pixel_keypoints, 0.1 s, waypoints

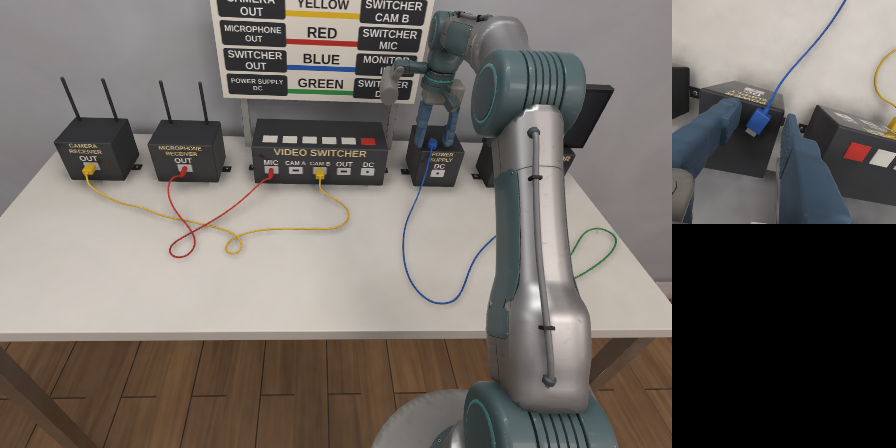R 208 -203 979, -9 73 68, -100 -4 -9, 53. Base. Camera 637, 5 -73 -68

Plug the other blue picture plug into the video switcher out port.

R596305503599376502570373502 B500499500
